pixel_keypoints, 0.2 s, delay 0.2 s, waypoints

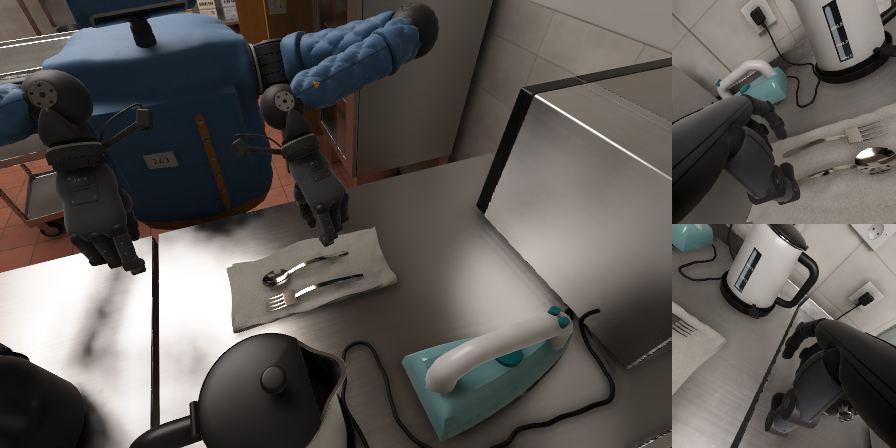R -298 44 516, 1 69 72, 34 68 -65, 28, tips 17 16 108, 27 77 109, 6 44 75, -13 40 67. L -28 16 619, 4 77 64, -61 -48 62, 18, tips 17 -23 107, 26 -70 109, 6 -44 75, -13 -40 66. Camera 553, -1 -69 -72

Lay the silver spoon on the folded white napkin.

R257453499300523503299563498t500501500i500500500m500500500r500500500 L531378470521455492534479480t500506500i500495500m500500499r500500499
